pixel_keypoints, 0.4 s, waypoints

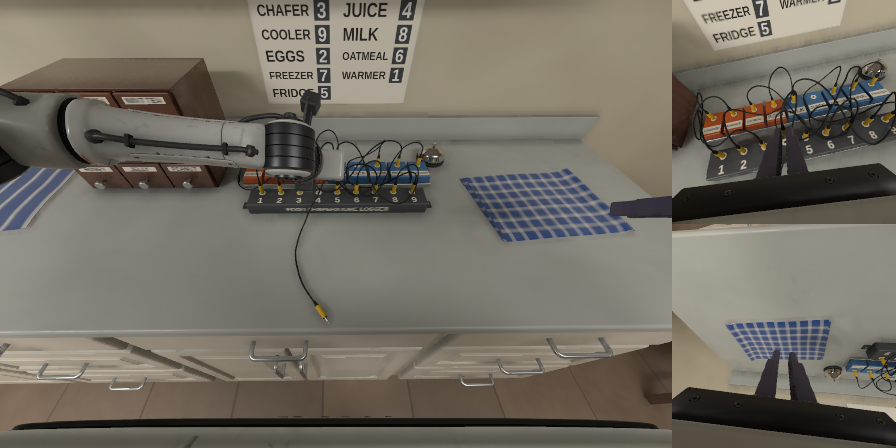R 503 -24 409, 10 0 99, -99 -12 10, 17. L -43 -115 550, 6 -9 99, 100 6 -5, 8. Base. Head 0 50. Camera 451, 0 -64 -77

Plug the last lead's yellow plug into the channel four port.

R881468499 L472429545485437535477436535 B500500500
